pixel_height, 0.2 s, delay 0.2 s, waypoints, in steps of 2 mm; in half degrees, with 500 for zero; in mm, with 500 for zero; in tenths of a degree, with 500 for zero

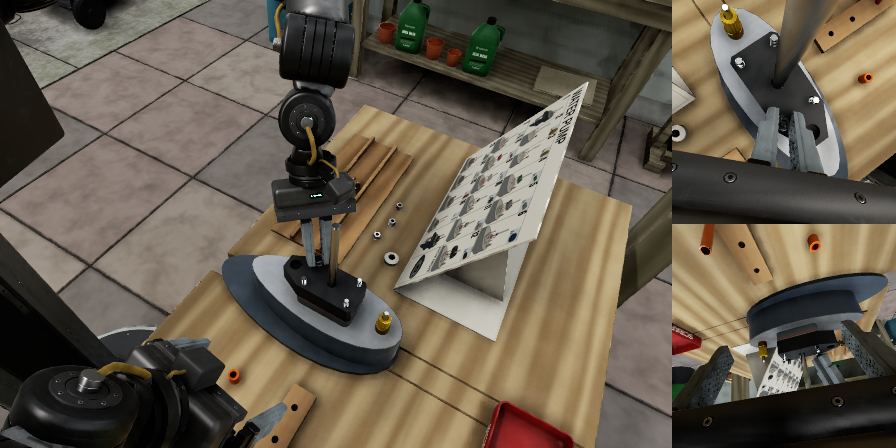R -88 477 160, 35 81 47, -80 0 60, 110. L 0 521 362, 10 90 -43, -97 0 -23, 12. Base. Camera 1468, 4 77 63, 100 -5 0

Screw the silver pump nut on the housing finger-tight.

R234378496500500500500 L317255474500538500488 B500500500
